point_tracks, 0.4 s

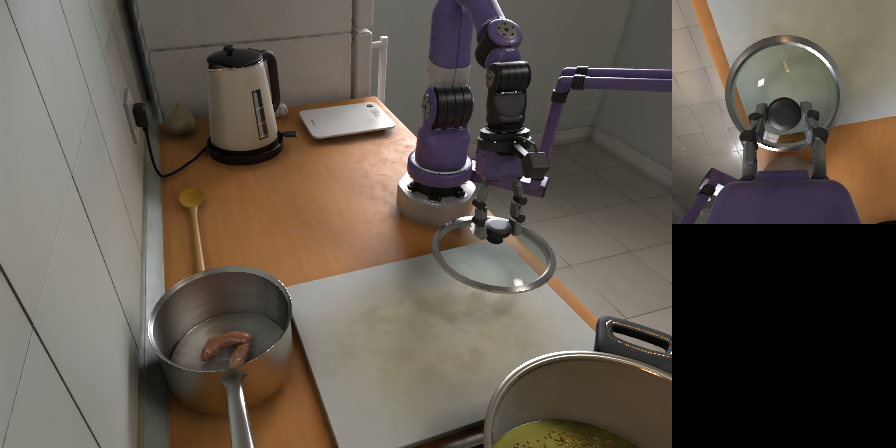R 234 5 702, 5 93 35, -99 11 -13, 40. Camera 543, -1 -81 -59
0: (502.5, 143.9, 0.660)
1: (516.2, 224.1, 0.706)
2: (477.4, 228.4, 0.698)

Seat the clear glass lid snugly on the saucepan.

0: (492.6, 134.2, 0.644)
1: (502.5, 218.3, 0.687)
2: (467.9, 220.0, 0.685)
